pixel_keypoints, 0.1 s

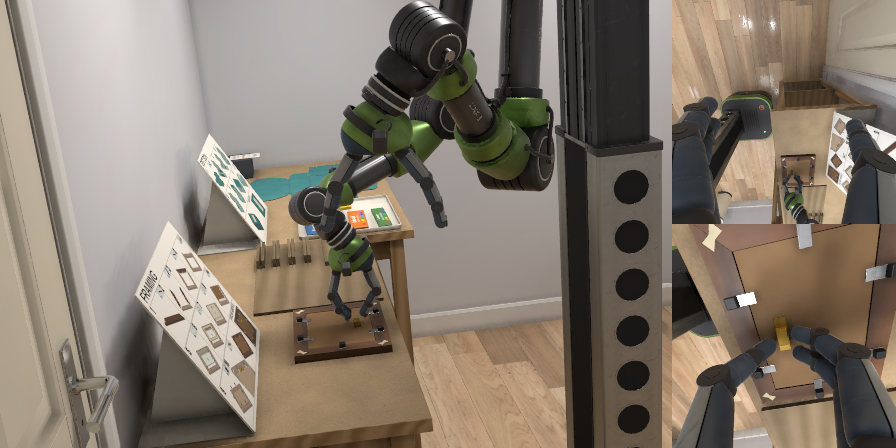R 39 174 1733, 9 96 28, -100 7 6, 16, tips 0 -17 146, 12 16 147, -12 16 147. L 62 -8 1114, 9 96 26, -99 6 10, 126, tips 0 75 145, 12 -74 147, -12 -74 147. Base. Camera 1502, -11 -95 -28

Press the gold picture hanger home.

R508543501521625500506627500t500500499i500500500m500500500 L539354500491495500602484500 B500500500
